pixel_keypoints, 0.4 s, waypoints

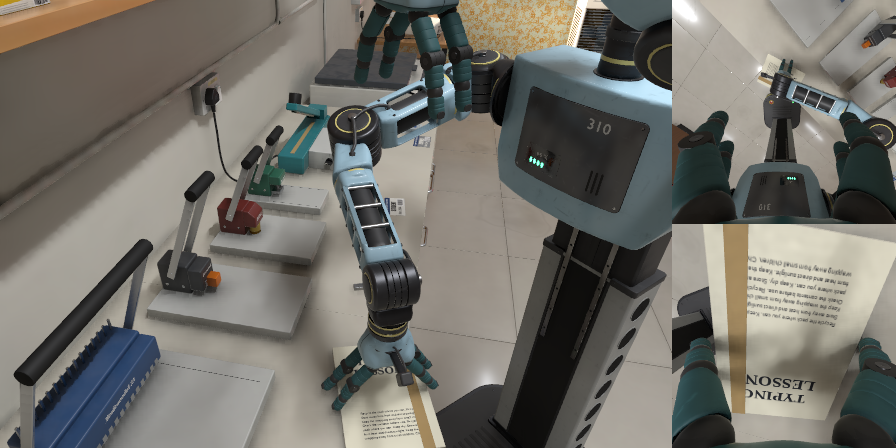R 77 268 816, 0 83 56, -97 14 -21, 112, tips 19 -81 124, 19 82 123, -19 90 118, -19 -86 120. L 81 -154 548, 0 83 56, -54 -47 70, 112, tips 19 66 131, 19 -66 131, -19 -66 131, -19 66 131. Camera 690, 0 -83 -56

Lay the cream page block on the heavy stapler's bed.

R552646487585712487509736488t500500500i500501499m500500500r500500500 L582125500537268500613317500
